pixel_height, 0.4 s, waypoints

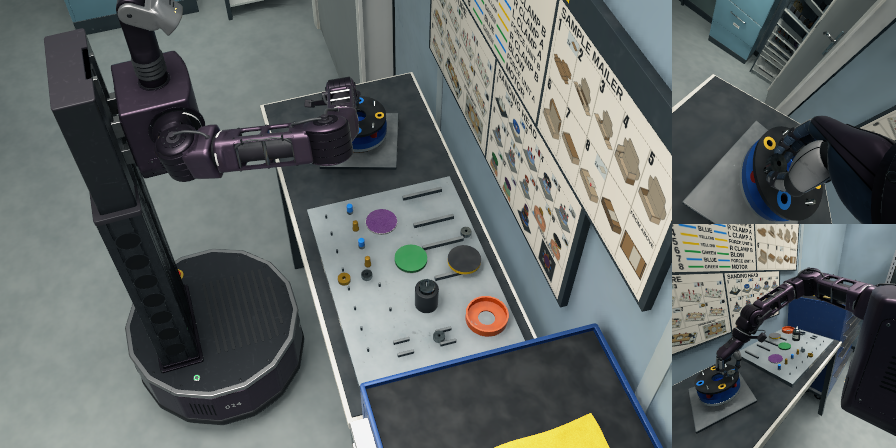R -82 1444 1494, -3 100 2, 8 -1 100, 19, tips 13 22 104, 21 54 105, 5 53 105, -8 35 48, -18 35 43. Base. Camera 1577, -5 78 62, 100 7 0

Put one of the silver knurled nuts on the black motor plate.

R341117130500500500486t500508498i499496499m500497499r500499501l500500500 B500500500
